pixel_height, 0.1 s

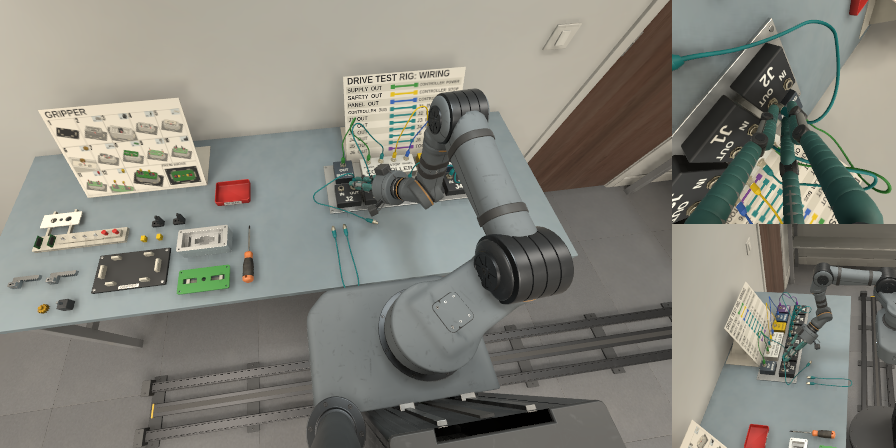R 70 827 595, -55 64 54, -84 -41 -36, 17. Base. Head -8 62. Camera 907, 0 88 47, 100 0 0

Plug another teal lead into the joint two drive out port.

R356183077497500496484 B500500500 E499500
